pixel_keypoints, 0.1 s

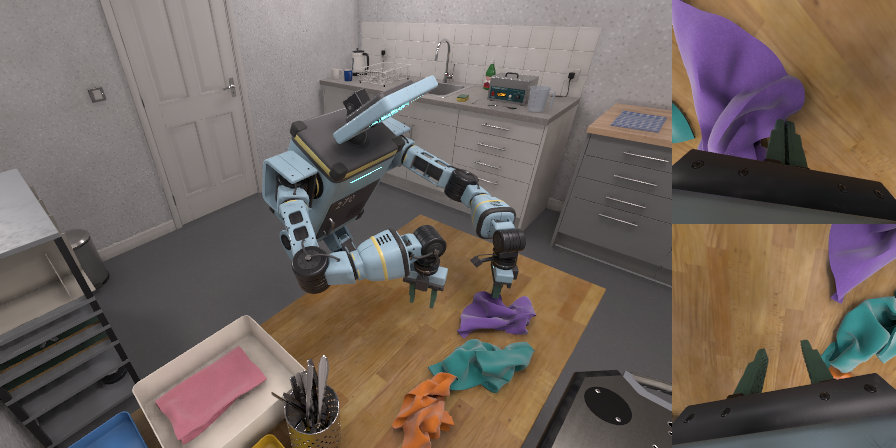R 250 222 1059, 5 84 54, 91 19 -36, 46. L 518 226 1187, 4 85 52, 24 -52 82, 2. Base. Camera 1651, -4 -84 -54

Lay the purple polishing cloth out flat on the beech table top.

R588565500 L663549506655591503656594509 B500500500
